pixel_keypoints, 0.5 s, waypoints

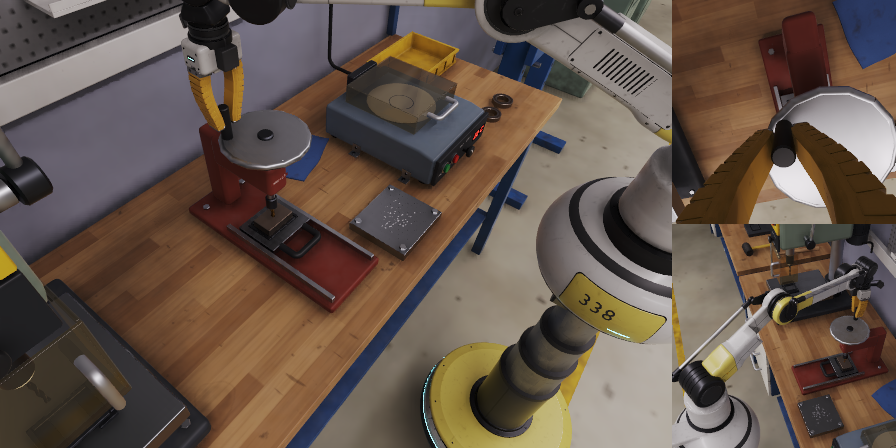R -209 -192 860, -4 67 74, 65 -55 53, 16. Camera 1720, 4 -66 -75

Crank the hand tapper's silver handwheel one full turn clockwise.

R389239537390329541403323528
